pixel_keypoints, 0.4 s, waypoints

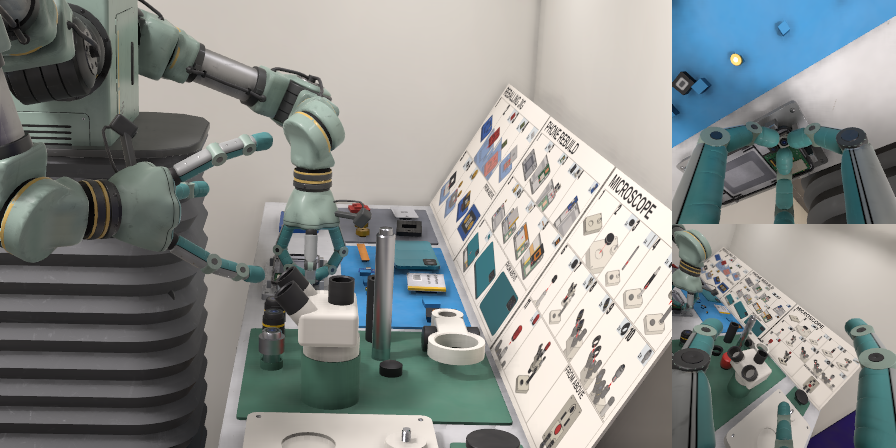R -108 -24 1212, 80 -6 60, 60 19 -78, 142, tips 0 -82 147, 71 41 147, -71 41 147. L -41 89 1760, -3 97 25, 2 25 -97, 12, tips 0 13 132, 13 -7 132, -13 -7 132. Base. Camera 1313, 3 -97 -25

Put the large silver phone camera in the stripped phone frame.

R300474500363447500441486500 L475472500473588499473578502t500503500i503498500m497499500 B500500500
